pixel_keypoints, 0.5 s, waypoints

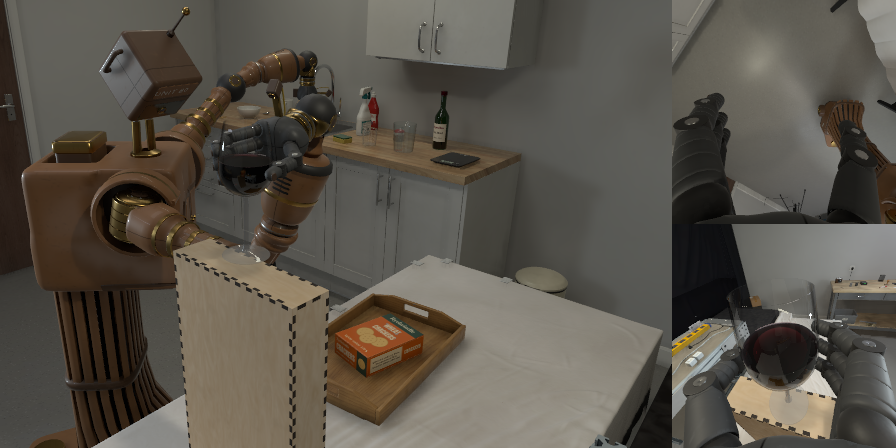R -134 -82 841, -42 47 -77, -91 -18 38, 73, tips 0 -50 145, 23 39 147, 0 41 147, -23 35 147. L -112 -389 2225, -3 93 36, 9 36 -93, 126, tips 0 76 145, 23 -74 147, 0 -74 147, -23 -74 147. Camera 1618, 3 -93 -36

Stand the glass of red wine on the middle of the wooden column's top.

R448381504431432508387419501t500518499i500488499m500489499r500493500 L470302500
